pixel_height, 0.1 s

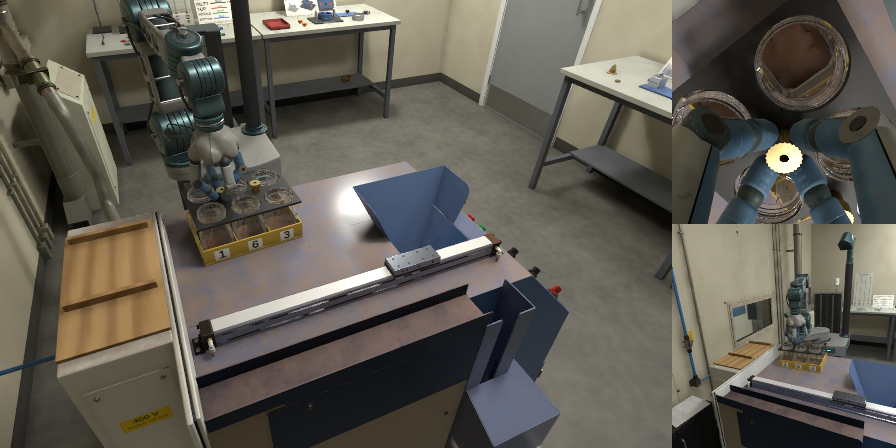R -258 560 837, 0 100 0, 80 0 60, 19, tips 0 -19 158, 20 0 157, 0 19 157, -19 0 156. Base. Camera 696, 1 62 79, 100 -1 0

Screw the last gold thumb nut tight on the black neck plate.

R221189136500536500485t500508496i488501494m500486493r510501495 B500500500
